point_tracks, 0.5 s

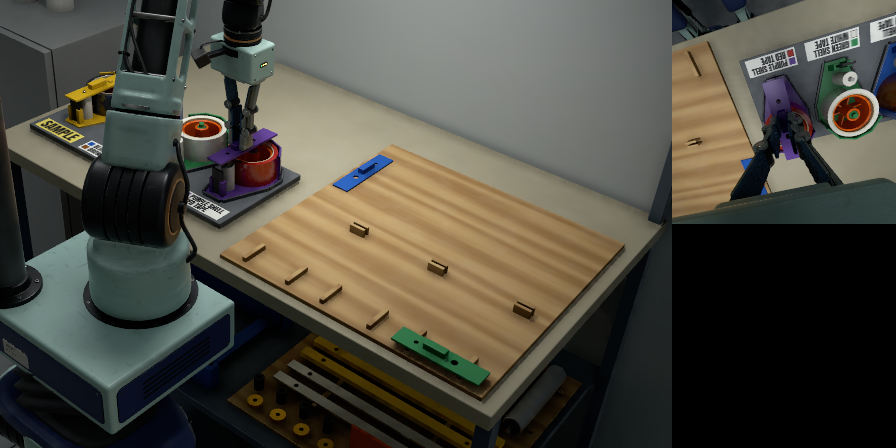R -168 -156 1687, -7 83 56, -79 -39 47, 13. Base. Camera 954, 7 -82 -57
0: (240.9, 72.4, 1.621)
1: (246.5, 137.9, 1.680)
2: (232.7, 131.4, 1.695)
base: (0.000, 0.000, 0.000)

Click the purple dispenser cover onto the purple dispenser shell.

0: (240.6, 79.3, 1.627)
1: (243.5, 143.0, 1.689)
2: (235.1, 139.1, 1.698)
